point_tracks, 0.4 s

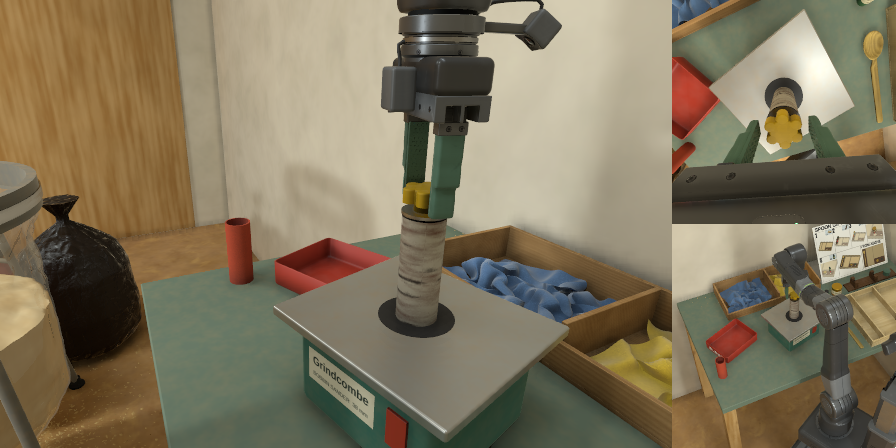R 86 -29 414, -1 94 35, 19 35 -92, 59. Camera 377, 1 -94 -35
0: (437.4, 57.2, 0.372)
1: (411.1, 181.9, 0.450)
2: (442.8, 205.4, 0.378)

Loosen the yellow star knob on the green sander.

0: (438.0, 57.1, 0.372)
1: (414.4, 181.6, 0.450)
2: (440.5, 205.4, 0.377)
